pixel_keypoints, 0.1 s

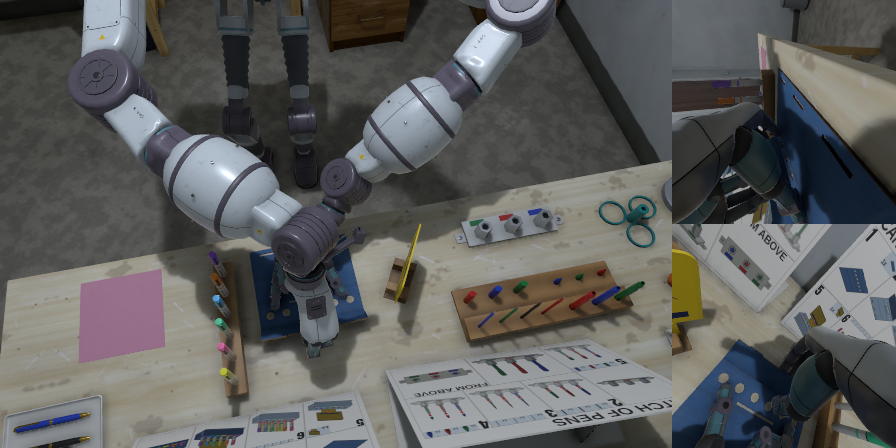R -47 184 947, -20 23 95, 21 96 -19, 43, tips 21 27 153, 29 91 155, 6 90 154. L -61 151 1008, 15 98 15, 98 -17 10, 85, tips 21 14 152, 22 -127 154, 8 -55 93. Base. Camera 987, 1 -44 -90

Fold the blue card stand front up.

R483621507470605506476647508t500500500i501496499m500498500 L463529511492606512450617514t515485504i506514503m500500500 B500500500
